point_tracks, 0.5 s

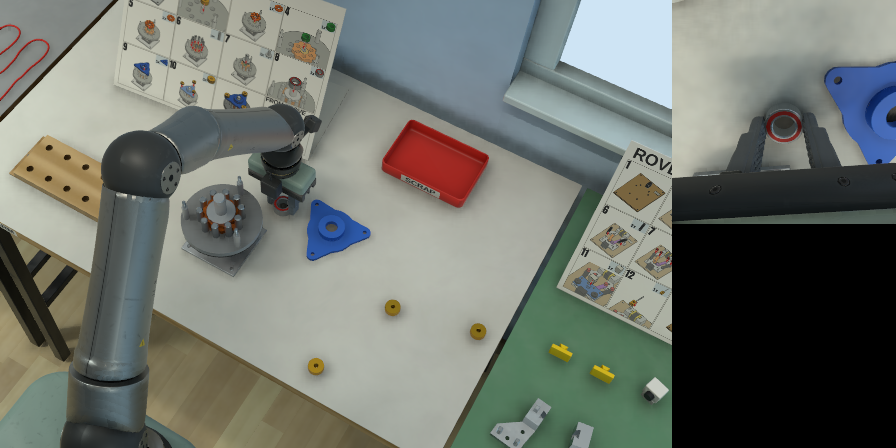R -96 -40 1728, -3 51 86, 86 45 -24, 34. Base. Camera 2303, 3 -52 -86
0: (280.7, 163.3, 1.625)
1: (269.3, 194.3, 1.734)
2: (294.8, 207.7, 1.721)
base: (0.000, 0.000, 0.000)

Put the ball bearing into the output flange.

0: (278.4, 149.5, 1.587)
1: (275.0, 186.4, 1.692)
2: (284.5, 191.4, 1.688)
